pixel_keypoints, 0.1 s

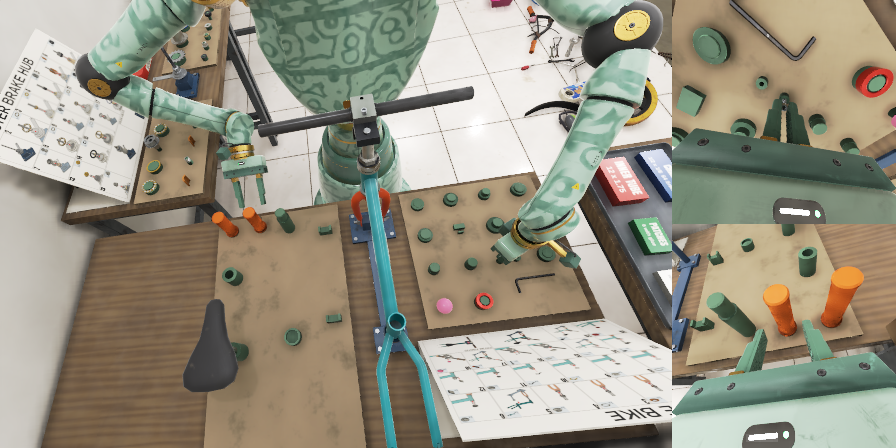R -234 -61 859, 16 97 15, -99 15 7, 50. L 406 75 738, 12 43 89, -85 51 -13, 9. Base. Camera 787, -13 -43 -90

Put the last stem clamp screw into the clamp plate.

R407401500 L694507457668542464674535463
